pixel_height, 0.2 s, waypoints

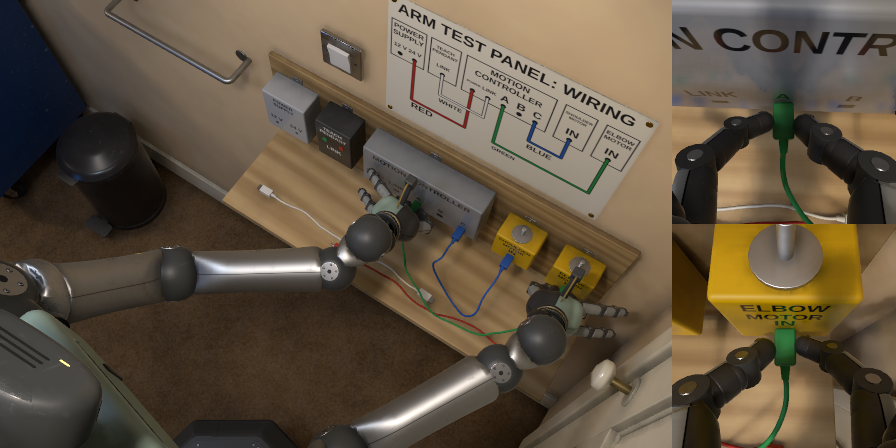R 352 1259 428, 38 73 56, 86 -5 -51, 13, tips 0 -15 143, 23 103 128, 0 15 147, -23 102 129. L 89 1258 607, 37 73 58, 81 5 -58, 13, tips 0 16 144, 23 -104 128, 0 -15 146, -23 -103 129. Base. Camera 1395, -4 91 42, 100 5 0

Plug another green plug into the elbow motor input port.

R561294140500498500499t500499500i500499501m500499499r500500500 L411208139500500500499t500501499i500500500m500501499r500500500 B500500500
